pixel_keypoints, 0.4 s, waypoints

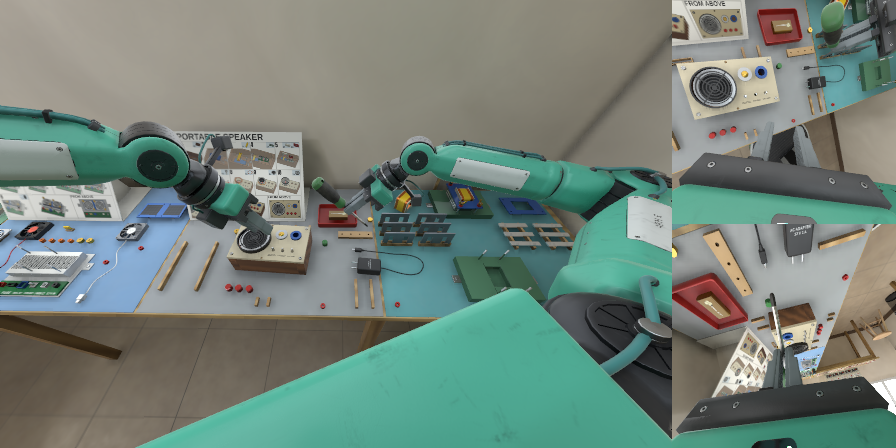R 36 -42 596, -67 50 55, -7 69 -72, 5. L -158 6 463, 40 47 78, 85 13 -51, 30. Base. Head -20 49. Camera 612, 0 -66 -75

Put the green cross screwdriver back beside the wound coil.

R554432511525463547522466560 L360472588403536556396518565 E500500
